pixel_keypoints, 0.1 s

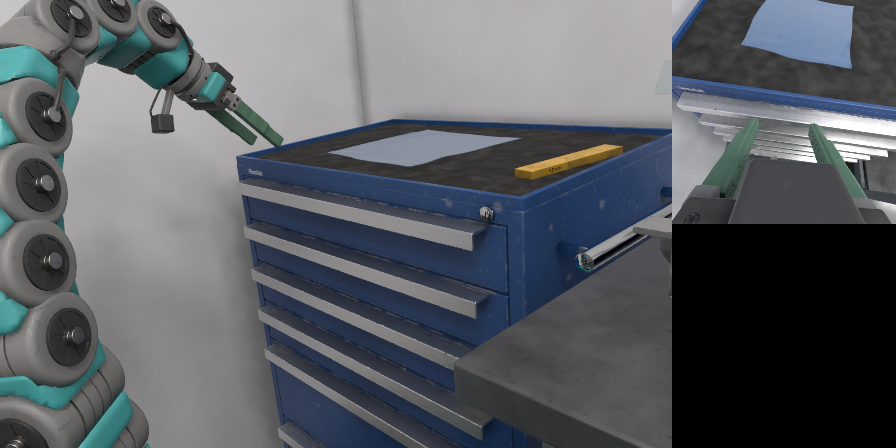R -118 -136 918, 60 47 65, 67 15 -73, 60. Camera 1170, -11 -95 -30

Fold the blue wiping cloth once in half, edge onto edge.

R369300500411369500440372500
